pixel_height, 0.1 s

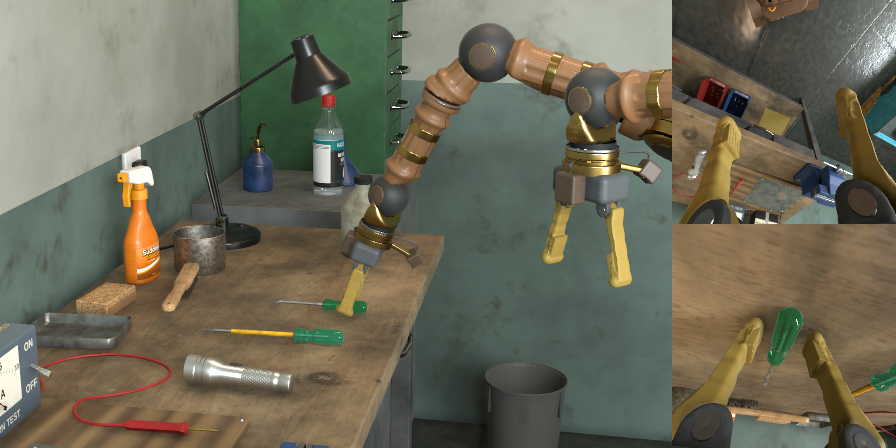R 24 640 1833, -32 94 7, -21 0 -98, 44. L 310 405 1295, 0 100 0, 55 0 -84, 100. Camera 661, 0 26 96, 100 0 0

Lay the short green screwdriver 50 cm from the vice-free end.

R349301020 L584264257500500500500
